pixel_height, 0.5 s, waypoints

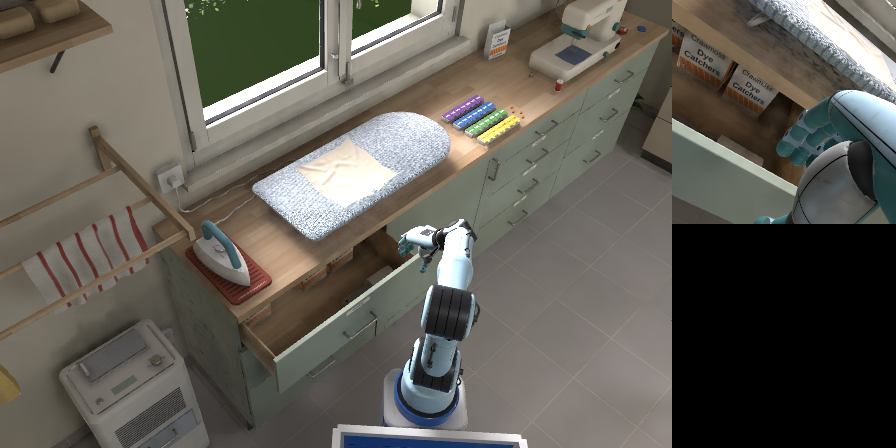R 263 1502 1277, -5 100 5, -62 -7 78, 65, tips 17 14 148, 25 97 149, 4 97 149, -15 98 145, -33 103 130. Camera 1715, 1 72 69, 100 -1 0

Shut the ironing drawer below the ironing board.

R425285102501502500500t500499500i500500500r500500500l500498500
